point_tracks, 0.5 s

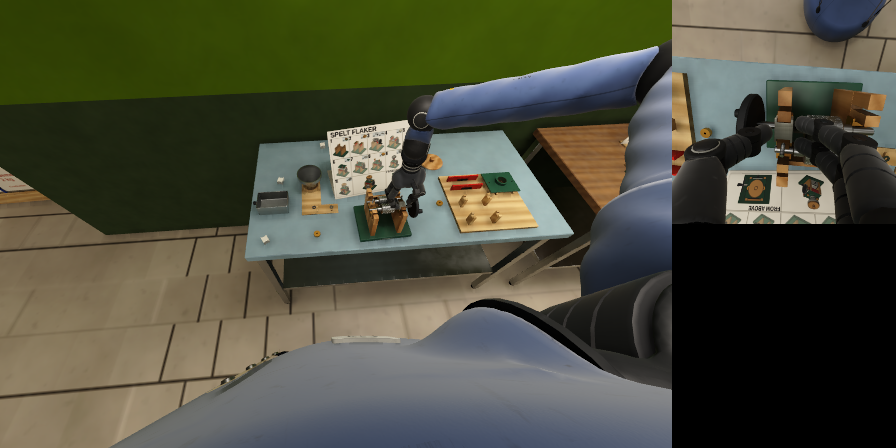R 255 -87 947, 8 54 84, -99 12 1, 28, tips 0 -26 176, 15 23 178, -15 25 178. Base. Camera 904, 0 -54 -84
0: (407.0, 178.8, 0.846)
1: (408.0, 199.5, 0.947)
2: (395.5, 201.1, 0.947)
3: (0.000, -0.026, 0.176)
4: (0.015, 0.023, 0.178)
5: (-0.015, 0.025, 0.178)
base: (0.000, 0.000, 0.000)

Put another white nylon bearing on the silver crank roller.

0: (410.5, 169.6, 0.807)
1: (410.5, 192.1, 0.909)
2: (397.2, 193.9, 0.908)
3: (0.000, -0.027, 0.177)
4: (0.015, 0.025, 0.178)
5: (-0.015, 0.024, 0.178)
